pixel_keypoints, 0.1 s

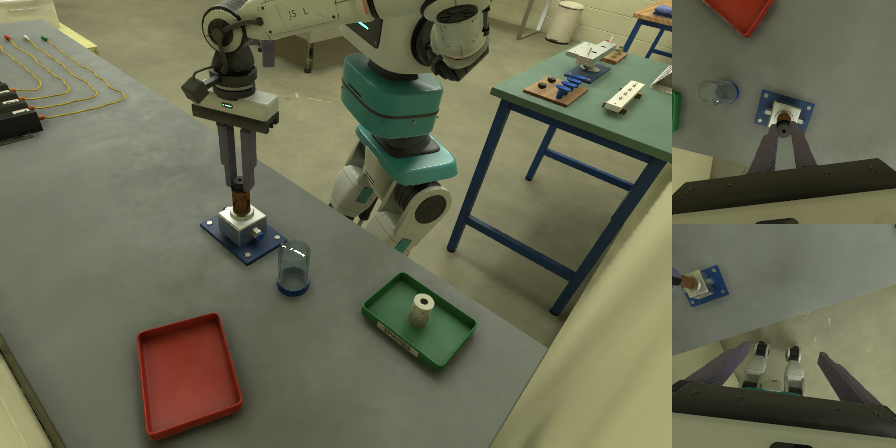R -165 -383 916, -10 76 64, -36 -63 69, 128. L -171 -78 746, -9 76 64, -95 -27 18, 23. Base. Camera 1417, 10 -76 -64

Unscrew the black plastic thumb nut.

R423149500 L400340500394433490413432510 B500500500
